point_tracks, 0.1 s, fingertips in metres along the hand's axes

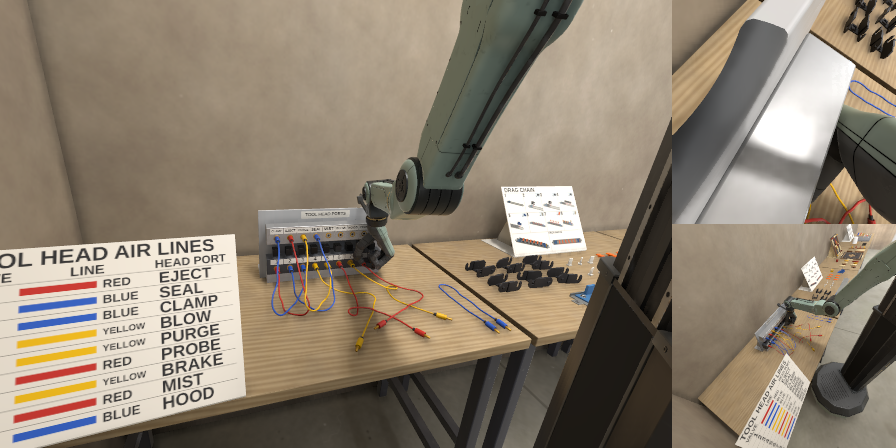R 87 139 992, -56 80 23, 81 46 37, 2, tips 21 41 128, 24 71 131, 8 54 76, -13 52 68. Base. Camera 491, 6 -94 -32
0: (383.1, 236.7, 0.964)
1: (358.8, 264.0, 0.988)
2: (364.0, 266.7, 0.996)
3 thumb: (0.021, 0.041, 0.128)
4 index: (0.024, 0.071, 0.131)
5 middle: (0.008, 0.054, 0.076)
6 ring: (-0.013, 0.052, 0.068)
base: (0.000, 0.000, 0.000)

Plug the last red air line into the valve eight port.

0: (383.2, 236.5, 0.963)
1: (357.9, 263.3, 0.986)
2: (365.2, 267.1, 0.997)
3 thumb: (0.021, 0.033, 0.129)
4 index: (0.023, 0.078, 0.130)
5 middle: (0.008, 0.053, 0.082)
6 ring: (-0.013, 0.050, 0.073)
